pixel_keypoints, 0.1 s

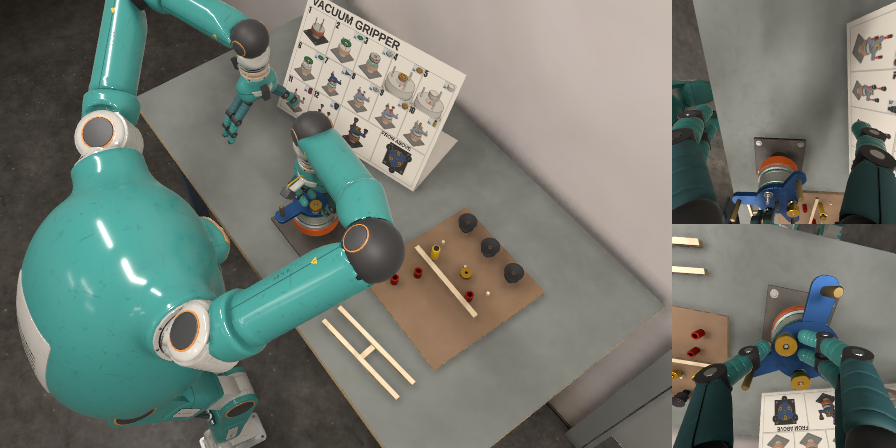R -40 -41 1343, 1 51 86, -75 -57 34, 30, tips 0 -24 146, 12 23 146, -12 23 147. L -163 -230 1439, 0 51 86, 82 -49 30, 126, tips 0 84 140, 12 -83 141, -12 -83 141. Base. Camera 1284, 0 -51 -86

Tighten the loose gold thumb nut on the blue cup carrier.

R477416497490479497469455498t500501500i500500500m500500500 Lt500501500i500501500m500500500 B500500500
